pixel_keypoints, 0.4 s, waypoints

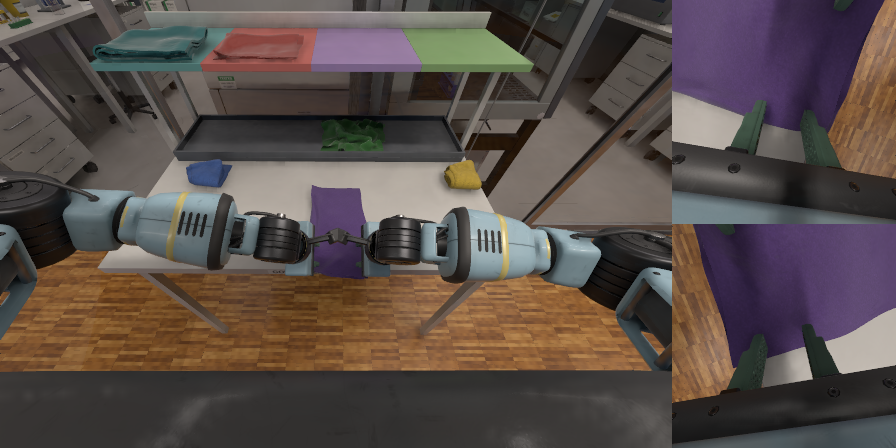R 62 76 600, -21 22 95, 1 -97 23, 39. L -54 75 601, 21 23 95, -1 97 -23, 38. Base. Head 0 52. Camera 1343, 0 -62 -78

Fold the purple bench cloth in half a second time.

R541539505524567502523528505 L460539504476567502477528505 B500500500 E500500
